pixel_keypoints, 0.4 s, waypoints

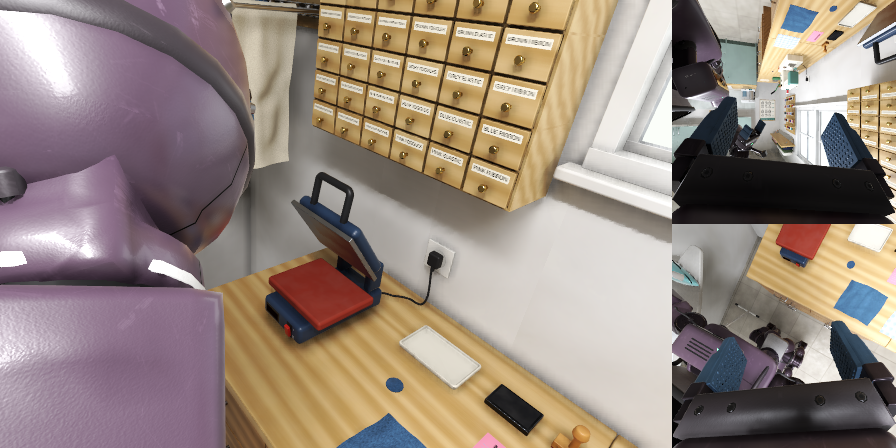R -138 -92 383, -4 42 91, 95 29 -9, 94. L -419 -231 700, 59 80 -8, 66 -43 61, 94. Camera 1529, 9 -88 -47

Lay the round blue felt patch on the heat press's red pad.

L229227505288300489240318524
